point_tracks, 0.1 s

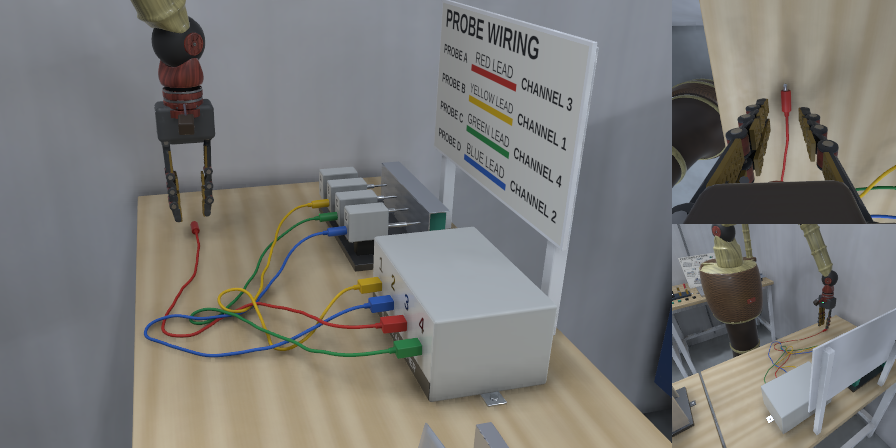R -249 -33 1216, -1 92 40, 96 -10 25, 36. Camera 515, 0 -92 -40
0: (185.3, 136.9, 1.167)
1: (174.0, 205.6, 1.208)
2: (206.9, 202.5, 1.223)

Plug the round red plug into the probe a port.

0: (186.8, 147.8, 1.172)
1: (178.3, 215.6, 1.214)
2: (205.7, 212.9, 1.226)
